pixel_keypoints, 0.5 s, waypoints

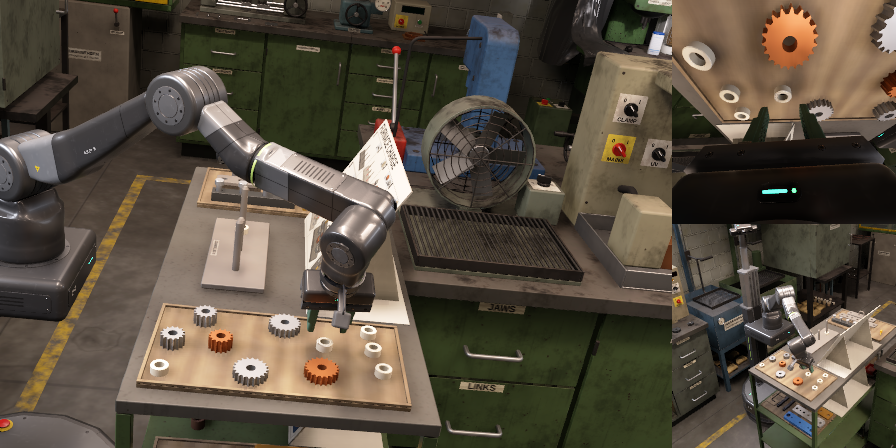R -14 166 1286, -17 64 75, -98 -6 -17, 44. Base. Camera 737, 13 -90 -41

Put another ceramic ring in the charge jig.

R501615510 B500500500
